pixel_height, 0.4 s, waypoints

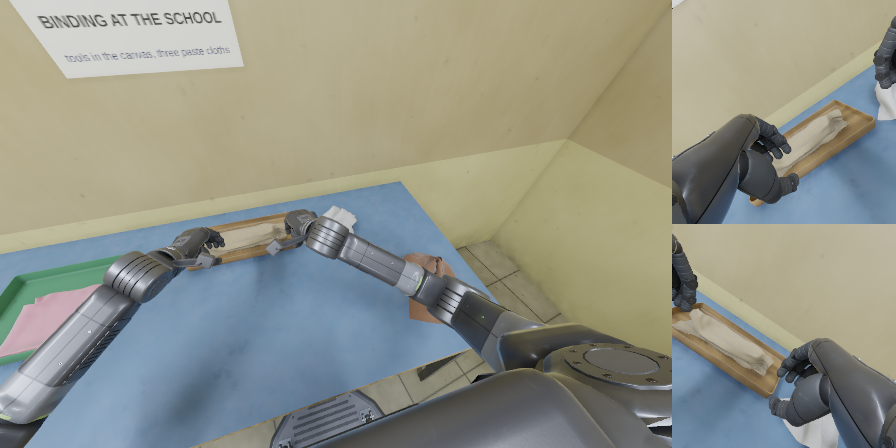R -123 501 422, -27 94 21, -37 -31 88, 28, tips 15 26 125, 21 69 125, 4 69 125, -12 68 122, -28 71 109. L -318 501 370, 12 94 32, 14 31 -94, 28, tips 15 -25 124, 21 -68 126, 4 -69 125, -12 -69 121, -27 -71 109. Base. Camera 664, 0 73 69, 100 0 0

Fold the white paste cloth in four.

R292236163500500500499t500499499i500500500m500501500r500500500l500500500 L217251163500500500499t500501500i500499499m500500500r499500501l499500500 B505455500
